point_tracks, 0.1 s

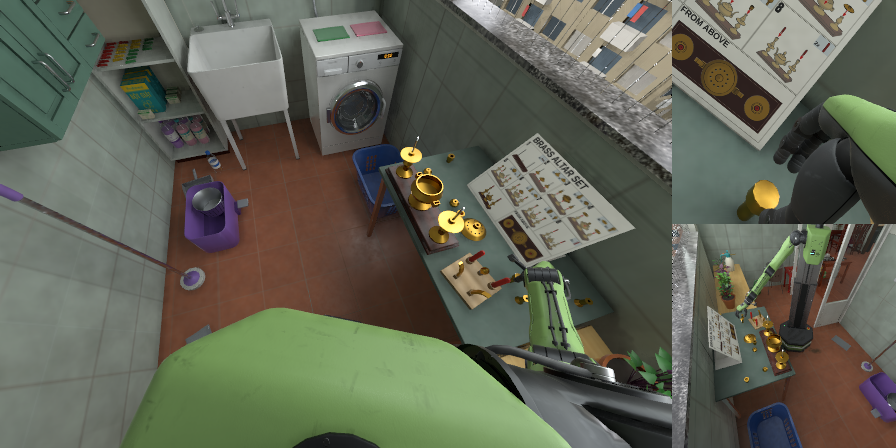R 653 180 776, 11 43 90, 91 -40 8, 43, tips 15 18 124, 24 76 126, 6 76 125, -10 40 66. Base. Camera 886, 0 -48 -88
0: (549.4, 266.0, 0.669)
1: (515.8, 278.6, 0.774)
2: (531.3, 271.1, 0.779)
3: (0.015, 0.018, 0.124)
4: (0.024, 0.076, 0.126)
5: (0.006, 0.076, 0.125)
6: (-0.010, 0.040, 0.066)
base: (0.000, 0.000, 0.000)

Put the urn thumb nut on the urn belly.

0: (544.3, 267.9, 0.685)
1: (512.2, 280.3, 0.790)
2: (526.8, 272.1, 0.796)
3: (0.015, 0.017, 0.124)
5: (0.007, 0.076, 0.125)
6: (-0.010, 0.040, 0.065)
